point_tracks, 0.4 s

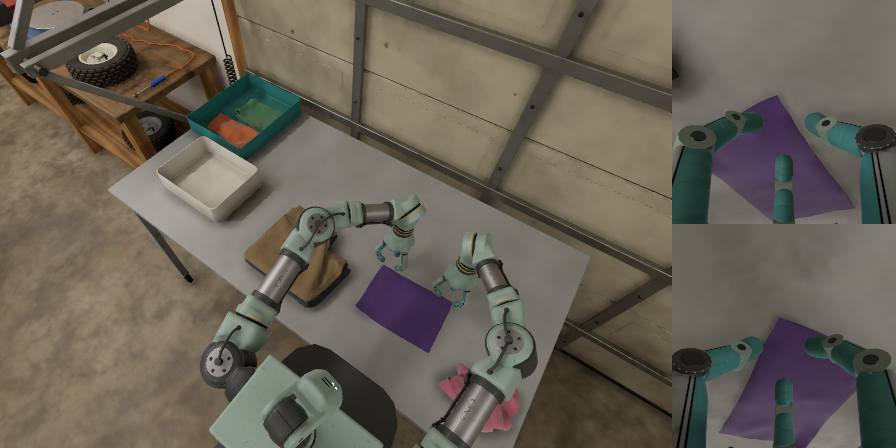R 348 215 1156, -8 65 76, -58 59 -56, 45, tips 0 -30 146, 26 15 146, -26 15 147. L 184 115 1225, -8 64 76, 59 -59 56, 44, tips 0 30 147, 26 -15 147, -26 -15 146. Base. Camera 1959, 0 -56 -83
0: (461.8, 271.7, 1.065)
1: (453.2, 286.1, 1.174)
2: (444.5, 300.8, 1.138)
3: (0.000, -0.030, 0.146)
4: (0.026, 0.015, 0.146)
5: (-0.026, 0.015, 0.147)
10: (399.4, 235.7, 1.133)
11: (396.6, 252.3, 1.243)
12: (386.6, 265.1, 1.207)
13: (0.000, 0.030, 0.147)
14: (0.026, -0.015, 0.147)
15: (-0.026, -0.015, 0.146)
base: (0.000, 0.000, 0.000)

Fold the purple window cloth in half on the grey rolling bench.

0: (463.8, 268.3, 1.038)
1: (455.9, 281.1, 1.150)
2: (446.6, 296.8, 1.116)
4: (0.027, 0.016, 0.146)
10: (399.6, 232.0, 1.106)
11: (398.3, 247.6, 1.217)
12: (387.9, 261.2, 1.185)
13: (0.000, 0.031, 0.147)
14: (0.026, -0.016, 0.147)
15: (-0.027, -0.015, 0.146)
